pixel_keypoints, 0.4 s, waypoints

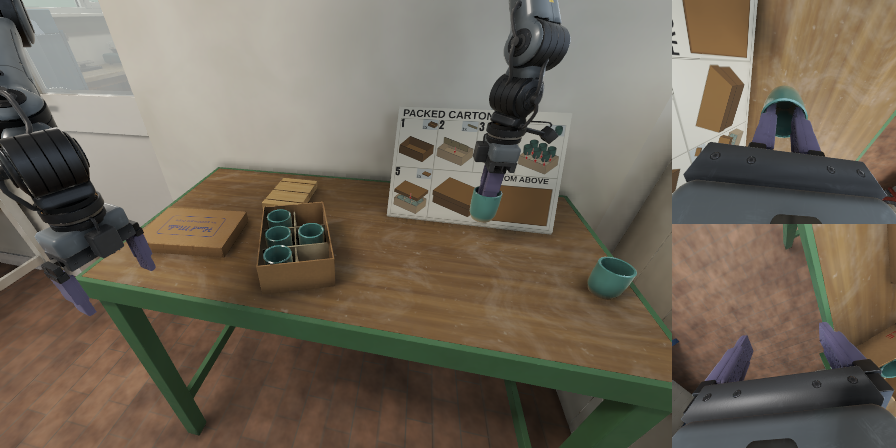R -352 95 497, 2 82 57, 42 -52 74, 94. L 338 -68 689, 3 82 57, -20 56 -80, 24. Base. Camera 484, -2 -82 -57

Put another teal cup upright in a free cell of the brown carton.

R245494499245624499313554499 L619359497610446492607431501 B500500500
